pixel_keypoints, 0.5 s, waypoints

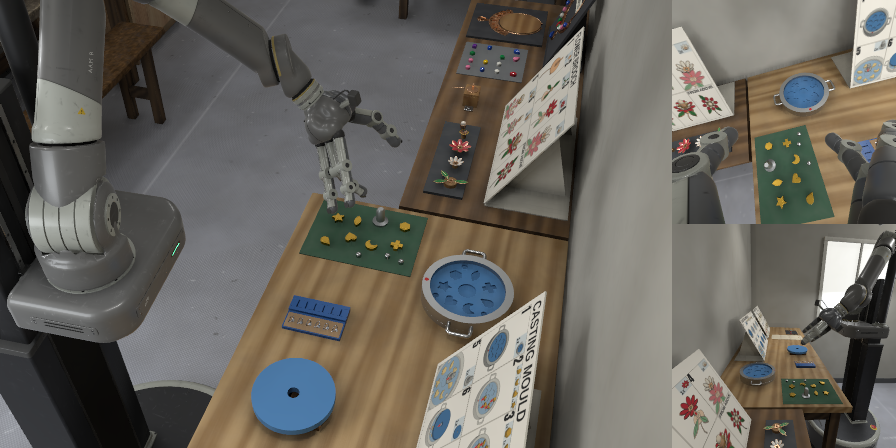R 76 -120 1408, 68 66 31, -49 73 -47, 119, tips 0 -75 176, 30 123 158, 0 67 178, -30 123 158. Camera 1122, -1 -72 -69

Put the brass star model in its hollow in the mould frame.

R493381517530407540530463533t500515500i500502499m500489500r500502499
